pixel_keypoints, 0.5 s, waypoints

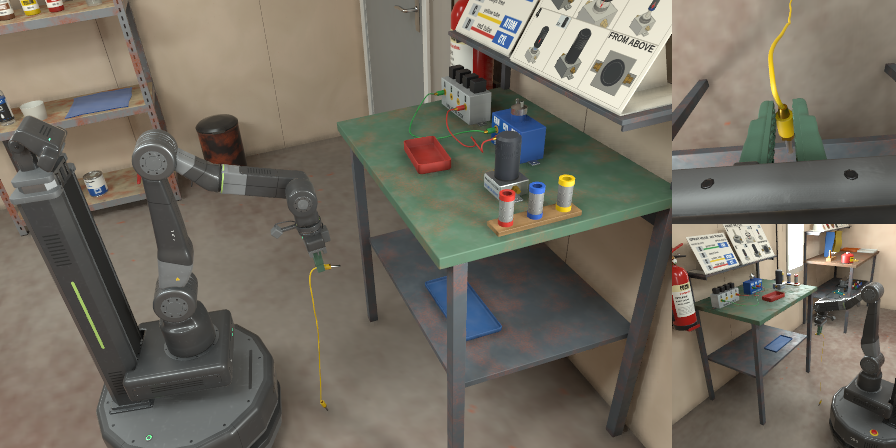R -45 114 1542, 19 81 56, -27 -51 82, 14. Base. Camera 1570, -11 -83 -54

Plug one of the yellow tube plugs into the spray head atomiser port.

R473509501483563504482558497 B500500500
